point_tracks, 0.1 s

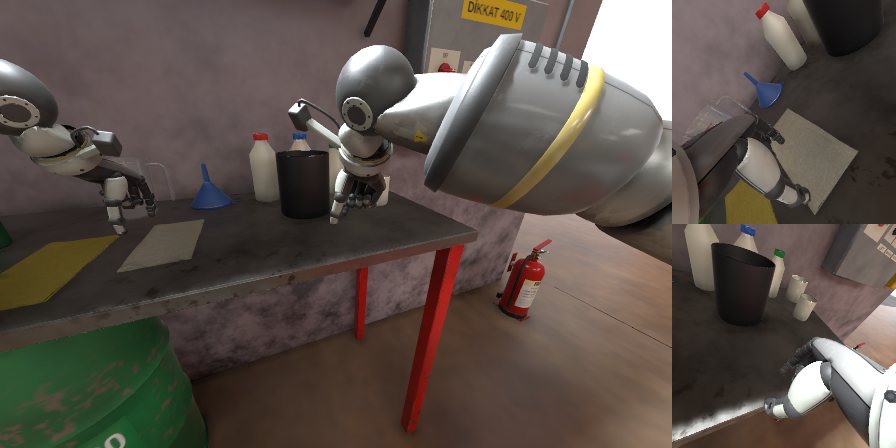R 9 -17 382, -32 82 47, 40 -34 85, 23, tips 13 14 105, 13 62 105, 5 36 62, -8 33 56, -18 32 50. L -344 -9 392, 0 91 41, 13 40 -91, 43, tips 13 0 104, 13 -75 105, 5 -36 62, -8 -34 55, -18 -33 50. Head 24 24. Camera 1130, 0 -91 -41
0: (367.6, 143.3, 0.325)
1: (335.2, 217.2, 0.364)
2: (344.9, 209.6, 0.400)
3: (0.013, 0.014, 0.105)
4: (0.013, 0.062, 0.105)
5: (0.005, 0.036, 0.062)
6: (-0.008, 0.033, 0.056)
7: (-0.018, 0.032, 0.050)
10: (109.4, 145.3, 0.343)
11: (124.0, 225.5, 0.363)
12: (148.4, 211.5, 0.421)
13: (0.013, 0.000, 0.104)
14: (0.013, -0.075, 0.105)
15: (0.005, -0.036, 0.062)
16: (-0.008, -0.034, 0.055)
17: (-0.018, -0.033, 0.050)
head: (0.419, 0.417)

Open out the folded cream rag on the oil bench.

0: (358.7, 147.7, 0.369)
1: (326.3, 210.5, 0.411)
2: (335.9, 203.7, 0.449)
3: (0.013, 0.015, 0.105)
4: (0.013, 0.063, 0.105)
5: (0.006, 0.037, 0.063)
6: (-0.008, 0.033, 0.055)
10: (132.5, 156.3, 0.386)
11: (147.9, 226.8, 0.410)
12: (163.2, 213.9, 0.464)
13: (0.013, -0.003, 0.105)
15: (0.005, -0.037, 0.062)
16: (-0.008, -0.034, 0.056)
17: (-0.018, -0.032, 0.050)
head: (0.417, 0.417)
